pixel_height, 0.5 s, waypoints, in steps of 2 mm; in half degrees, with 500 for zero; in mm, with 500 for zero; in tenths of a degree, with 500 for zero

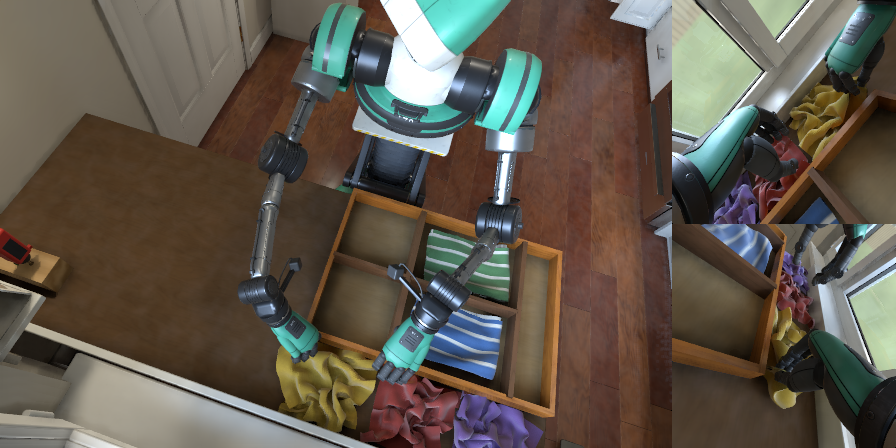R -7 977 205, -2 100 -9, 84 -3 -55, 0, tips 14 39 125, 19 53 126, 4 51 125, -13 47 121, -27 49 109. L 175 896 163, -5 100 -7, 61 8 79, 40, tips 15 -19 125, 21 -74 125, 4 -74 125, -12 -75 122, -28 -77 109. Base. Camera 1764, 6 88 47, 100 -7 0

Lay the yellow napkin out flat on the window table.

R268334394505548491500t505534483i500480491m501492495r500500500l500501500 L387355434500499500501t500500500i500500500m500500500r500500500l500500500 B500500500
